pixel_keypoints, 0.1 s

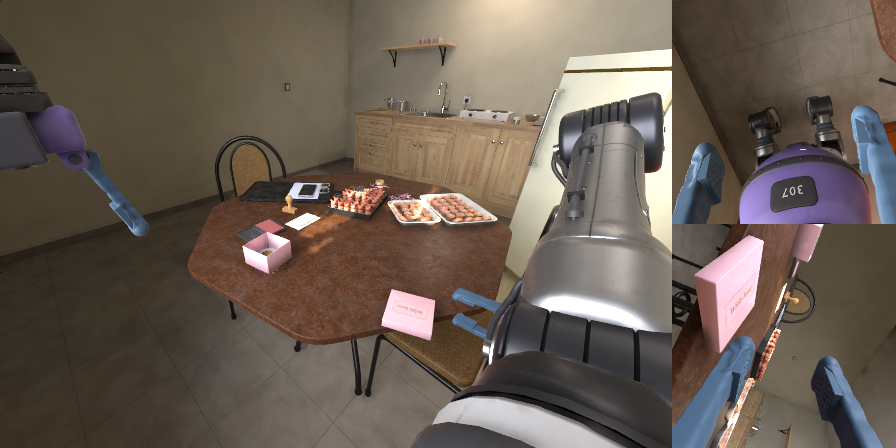R 249 166 521, -65 -21 73, -18 -89 -41, 48. L -262 20 260, 0 88 48, 68 -35 65, 100. Camera 493, 0 -88 -48

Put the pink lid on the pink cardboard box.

R704681481626654472627613473 L159331500
